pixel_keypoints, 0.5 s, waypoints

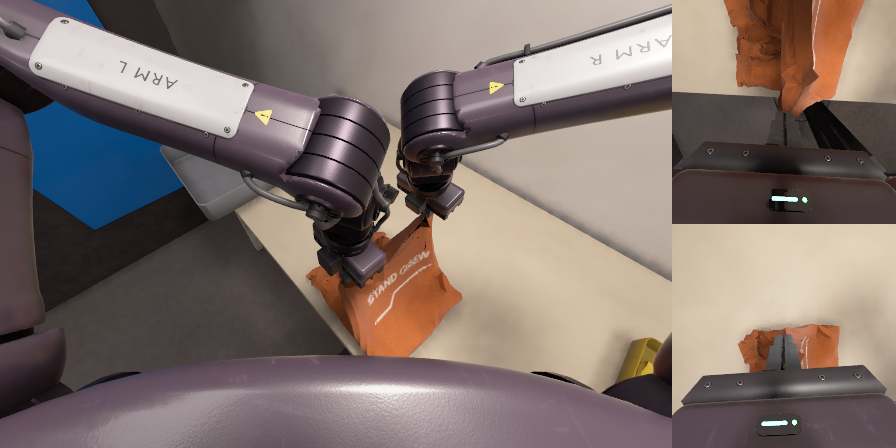R 197 -30 521, 31 35 89, 65 61 -46, 2. L 19 91 436, 2 59 81, 64 61 -47, 2. Base. Head 0 55. Camera 656, -1 -58 -82

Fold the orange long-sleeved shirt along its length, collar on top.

R565433607569473574575477578 L489503633500564596494557591 B500500500
